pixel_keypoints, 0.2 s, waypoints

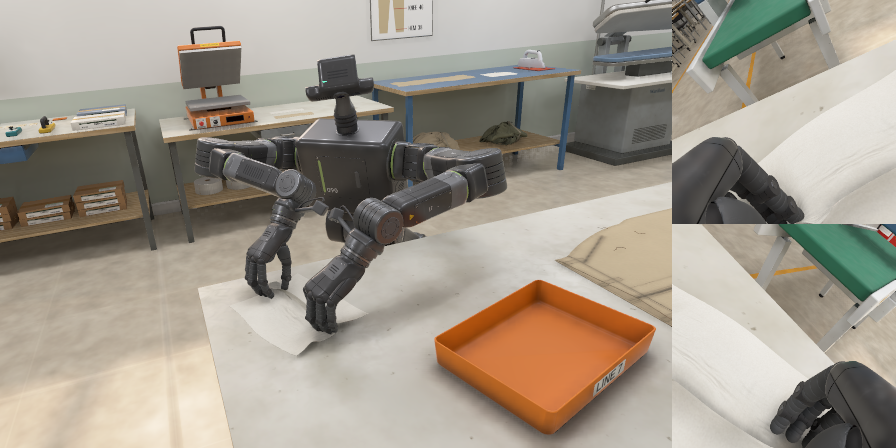R -130 140 1072, 13 94 30, -73 29 -61, 26, tips 15 25 125, 21 65 125, 4 67 125, -13 66 121, -28 68 109. L -27 185 947, -6 89 45, 80 -23 55, 0, tips 15 -37 125, 22 -50 126, 4 -51 126, -13 -47 122, -27 -48 109. Camera 1407, -6 -92 -39

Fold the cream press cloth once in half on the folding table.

R432521503447593501434603506t500506500i500495500m500496501r500495500l501494500 L489569503490645503482651504t505468485i497518492m501510495r500499500l500500500
